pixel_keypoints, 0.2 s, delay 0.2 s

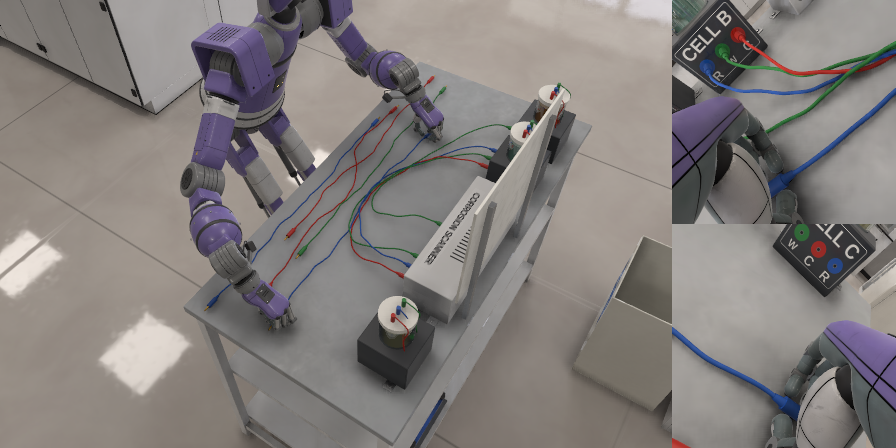R -148 241 1533, 0 68 73, 88 35 -32, 9, tips 17 30 106, 18 64 107, 6 43 74, -10 40 66. L 284 -268 1928, 9 59 80, -73 -51 46, 9, tips 18 -29 106, 18 -64 107, 6 -44 74, -10 -40 66. Base. Camera 1331, -3 -63 -78

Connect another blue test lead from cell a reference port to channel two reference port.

R438601502437642502444646503t500505500i500496501m500500500r500500500 L590330502587370501591374503t499495500i500504501m500500500r500500499 B500500500
